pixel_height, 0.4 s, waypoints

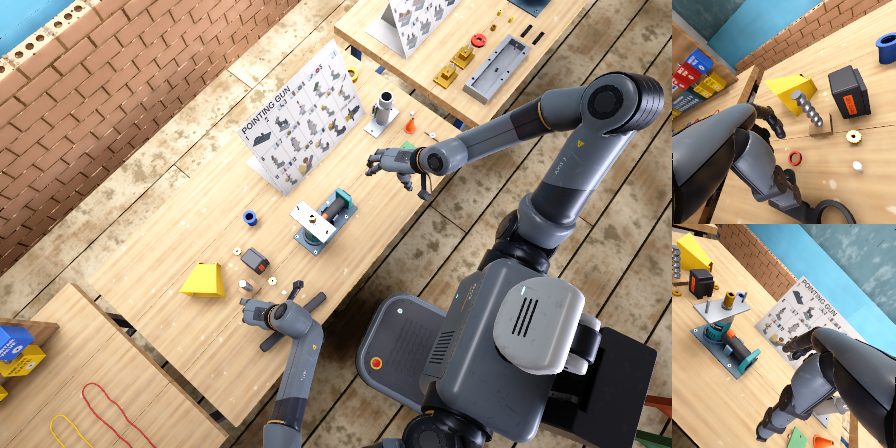R 147 1045 451, 0 100 0, -89 0 46, 96, tips 17 -13 122, 29 106 123, 6 107 125, -18 107 121. L -205 1192 106, 0 100 0, 99 0 -17, 29, tips 17 -15 108, 27 -77 109, 6 -44 75, -13 -40 67. Base. Camera 1302, 0 96 29, 100 0 0

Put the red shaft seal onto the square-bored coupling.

R389177257 L249317051500492500495t500498499i500502499m500500499r500500500 B500500500
